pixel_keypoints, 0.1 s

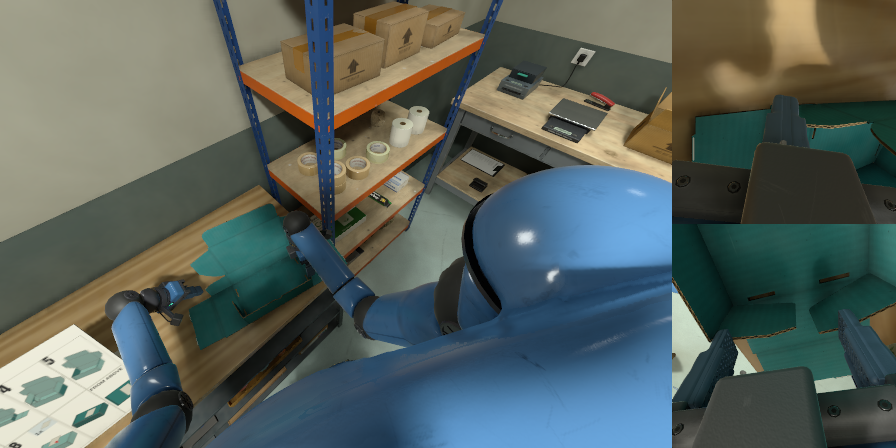R -111 132 878, 0 59 81, -49 -70 52, 93. L -470 227 843, 30 9 95, 72 -67 -16, 0. Base. Camera 872, 0 -59 -81

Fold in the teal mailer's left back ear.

R465530513476577509462537514 L332601531370583519365592525 B500500500
